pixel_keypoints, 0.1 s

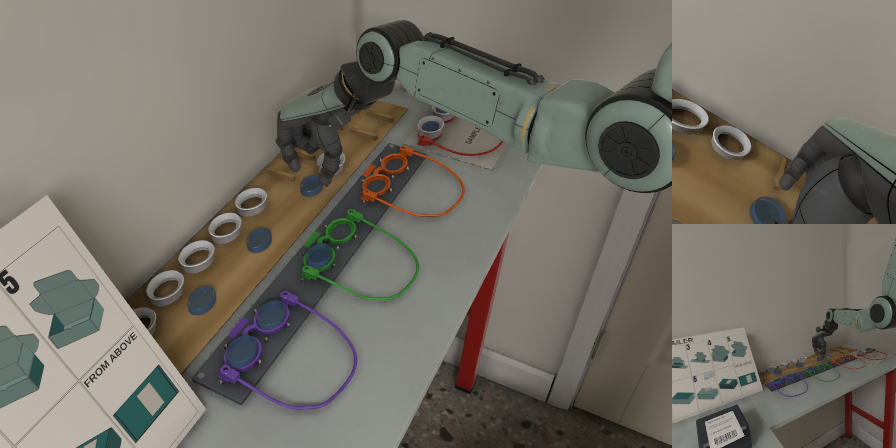R -41 -87 1056, 0 75 66, -81 -39 44, 23, tips 20 27 149, 20 86 150, 8 53 89, -14 48 79. Base. Camera 1428, 0 -75 -66

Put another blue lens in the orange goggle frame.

R471318502486423501461409502t500500500i500500500m500500500r500500499 B500500500
